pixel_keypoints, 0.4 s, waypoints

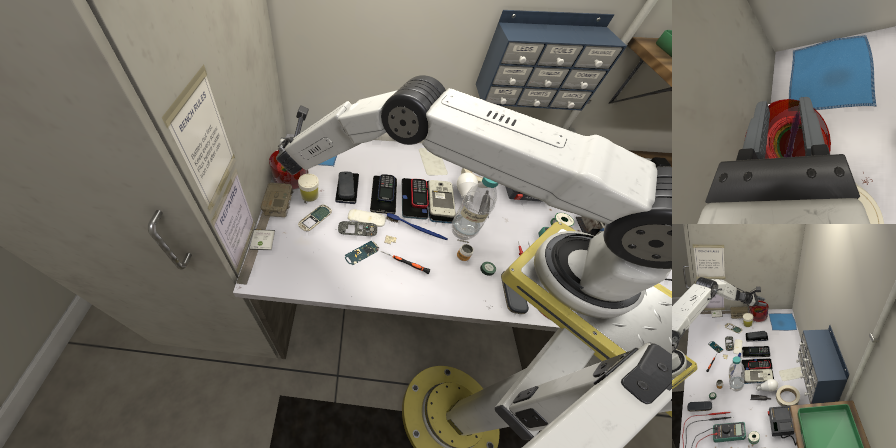R -123 -235 885, -11 -44 89, 98 12 18, 30. Camera 679, 0 -61 -79

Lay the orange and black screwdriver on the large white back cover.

R464375394456371419474379417
